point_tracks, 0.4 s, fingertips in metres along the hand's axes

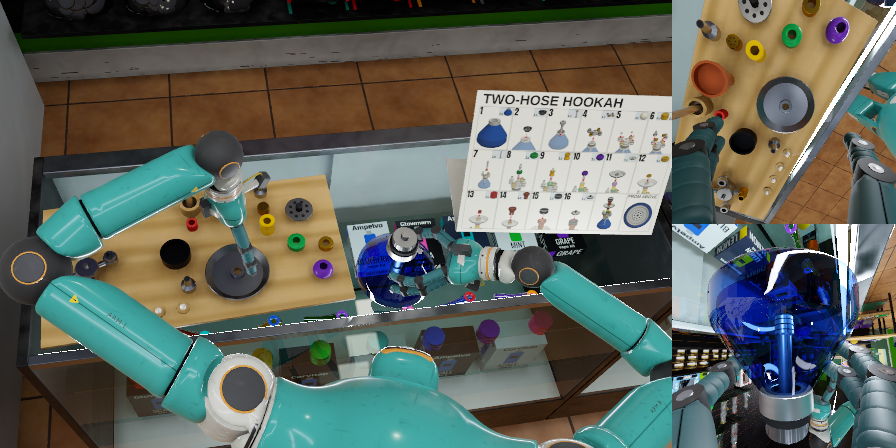R 131 62 1283, -89 -5 45, -31 80 -51, 93, tips 0 -53 146, 12 63 147, -12 50 147. L -187 22 1207, -6 53 85, 55 73 -41, 126, tips 0 75 145, 12 -74 147, -12 -74 147. Base. Camera 1190, 7 -53 -84
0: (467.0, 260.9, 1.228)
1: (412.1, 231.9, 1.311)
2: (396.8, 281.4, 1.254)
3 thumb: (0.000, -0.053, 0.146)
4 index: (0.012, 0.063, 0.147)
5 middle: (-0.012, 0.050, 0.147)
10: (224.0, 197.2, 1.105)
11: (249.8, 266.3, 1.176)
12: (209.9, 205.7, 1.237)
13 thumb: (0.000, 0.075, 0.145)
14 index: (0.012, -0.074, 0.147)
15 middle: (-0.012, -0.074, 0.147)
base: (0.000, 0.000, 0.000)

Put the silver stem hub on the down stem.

0: (465.6, 262.3, 1.233)
1: (409.9, 237.2, 1.314)
2: (397.0, 280.0, 1.263)
3 thumb: (0.000, -0.034, 0.146)
4 index: (0.012, 0.049, 0.150)
5 middle: (-0.012, 0.035, 0.147)
10: (163.4, 201.9, 1.114)
11: (210.0, 254.4, 1.204)
12: (137.7, 224.6, 1.227)
15 middle: (-0.012, -0.074, 0.146)
